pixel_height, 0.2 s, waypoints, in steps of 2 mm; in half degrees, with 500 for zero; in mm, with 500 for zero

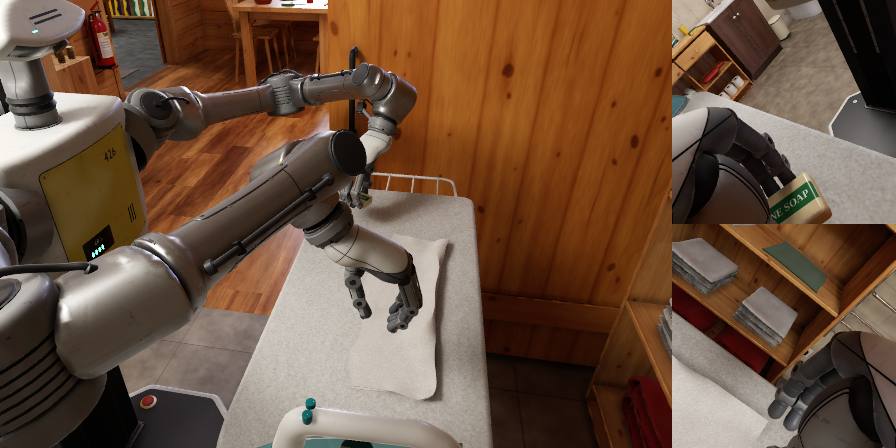R 57 471 518, 2 100 0, 99 -2 -16, 22, tips 15 32 134, 25 70 136, 7 69 136, -11 70 132. L 43 547 979, -1 100 0, 63 0 78, 36, tips 14 -25 134, 25 -77 135, 6 -77 135, -11 -76 131. Camera 1496, 0 54 84, 100 1 0

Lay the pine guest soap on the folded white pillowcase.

R379309512500500500501t500499500i500501500m500500500r500500500 L365205475500500500485t500490498i499505499m500501499r500503499
